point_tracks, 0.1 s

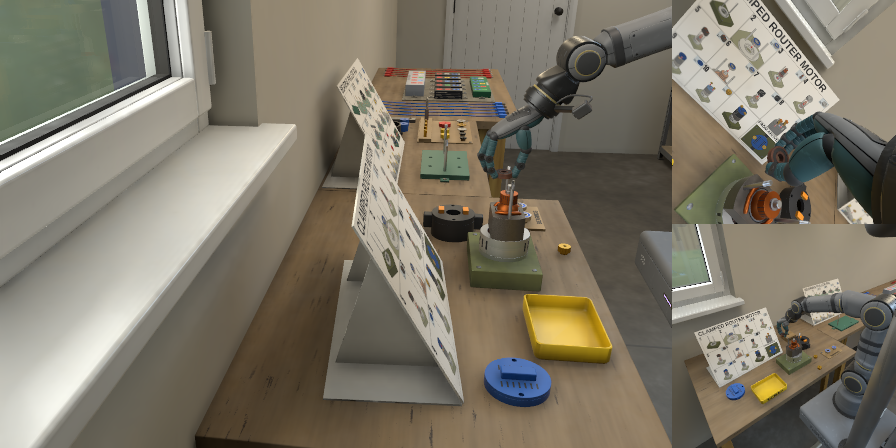R 290 -90 1083, 2 91 41, -100 -1 7, 21, tips 13 22 104, 17 56 105, 4 57 105. Base. Camera 575, -1 -91 -40
0: (510.2, 101.5, 1.034)
1: (515.7, 170.8, 1.081)
2: (491.2, 170.6, 1.084)
3: (0.013, 0.022, 0.104)
4: (0.017, 0.056, 0.105)
5: (0.004, 0.057, 0.105)
base: (0.000, 0.000, 0.000)

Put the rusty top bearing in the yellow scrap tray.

0: (514.4, 130.9, 0.996)
1: (515.0, 201.4, 1.044)
2: (498.8, 201.4, 1.044)
3: (0.015, 0.050, 0.093)
4: (0.017, 0.036, 0.098)
5: (0.004, 0.046, 0.101)
base: (0.000, 0.000, -0.001)
